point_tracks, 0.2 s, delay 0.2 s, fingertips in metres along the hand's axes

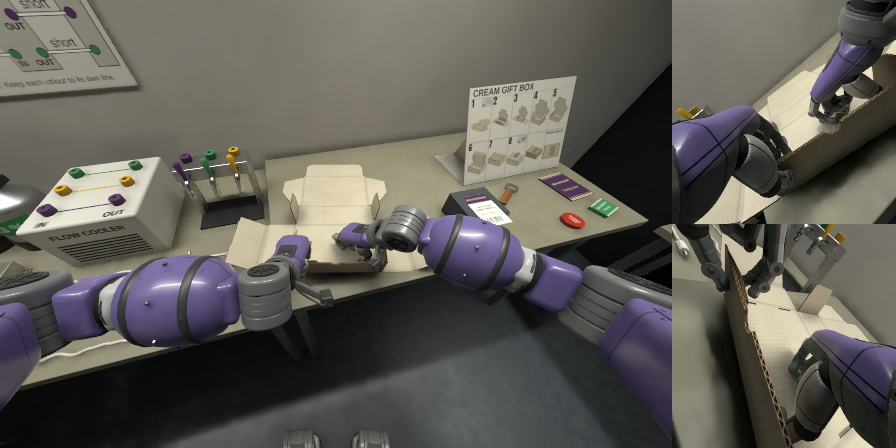R 42 88 608, 0 64 77, -73 -52 44, 30, tips 16 16 107, 16 78 107, 6 44 75, -10 40 66. L -76 95 525, 1 47 88, -2 88 -47, 11, tips 15 -37 123, 23 -69 124, 7 -57 124, -10 -43 56. Base. Head 0 50. Camera 521, 0 -65 -76
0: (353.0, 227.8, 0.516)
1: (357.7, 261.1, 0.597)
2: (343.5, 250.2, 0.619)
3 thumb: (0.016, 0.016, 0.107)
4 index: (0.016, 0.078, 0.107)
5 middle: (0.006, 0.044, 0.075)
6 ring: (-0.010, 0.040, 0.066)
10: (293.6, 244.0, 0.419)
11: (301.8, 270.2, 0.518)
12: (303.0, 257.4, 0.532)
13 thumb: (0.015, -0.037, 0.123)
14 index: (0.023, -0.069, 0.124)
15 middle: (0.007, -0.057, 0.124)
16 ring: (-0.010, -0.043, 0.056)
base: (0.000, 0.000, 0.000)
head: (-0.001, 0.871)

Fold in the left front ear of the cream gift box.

0: (352.8, 230.7, 0.523)
1: (358.1, 263.9, 0.602)
2: (343.3, 252.4, 0.626)
3 thumb: (0.017, 0.014, 0.108)
4 index: (0.015, 0.082, 0.110)
5 middle: (0.006, 0.043, 0.075)
6 ring: (-0.010, 0.039, 0.067)
10: (293.6, 243.5, 0.420)
11: (301.7, 270.5, 0.518)
12: (303.0, 256.4, 0.534)
13 thumb: (0.015, -0.035, 0.123)
15 middle: (0.007, -0.058, 0.125)
head: (0.001, 0.870)
